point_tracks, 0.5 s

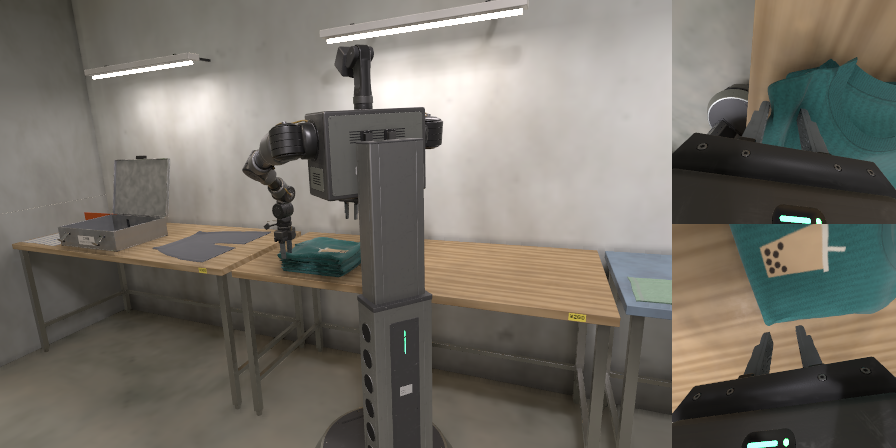R 73 -35 2021, 1 97 24, -90 -9 43, 33. L -225 140 1954, 6 97 22, 44 -22 87, 39. Base. Camera 646, -6 -97 -23
0: (350.3, 190.6, 1.991)
1: (355.7, 216.2, 2.009)
2: (345.4, 215.2, 2.032)
10: (283.7, 228.1, 1.928)
11: (289.3, 251.8, 1.980)
12: (282.3, 255.5, 1.929)
base: (0.000, 0.000, 0.000)

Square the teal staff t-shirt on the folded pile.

0: (350.4, 190.6, 1.991)
1: (355.7, 216.2, 2.009)
2: (345.4, 215.2, 2.032)
10: (284.1, 227.8, 1.934)
11: (289.3, 251.7, 1.982)
12: (283.5, 254.8, 1.939)
